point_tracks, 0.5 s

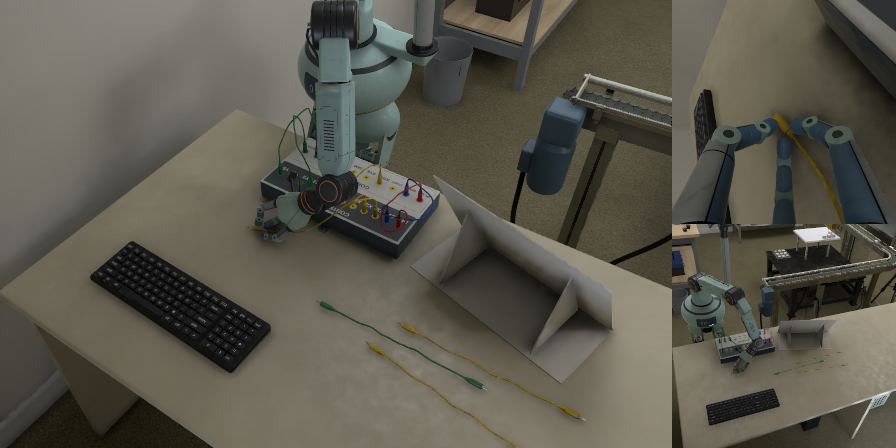R -177 5 1573, -72 35 60, 66 62 42, 17, tips 0 -16 146, 14 8 146, -14 8 147. Base. Camera 1147, 0 -70 -71
0: (296.4, 207.6, 1.501)
1: (258.3, 220.6, 1.566)
2: (268.7, 229.7, 1.581)
3: (0.000, -0.016, 0.146)
4: (0.014, 0.008, 0.146)
5: (-0.014, 0.008, 0.147)
base: (0.000, 0.000, 0.000)

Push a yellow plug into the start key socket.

0: (296.9, 213.5, 1.515)
1: (259.0, 226.1, 1.579)
2: (269.5, 235.3, 1.595)
4: (0.015, 0.008, 0.147)
5: (-0.015, 0.008, 0.147)
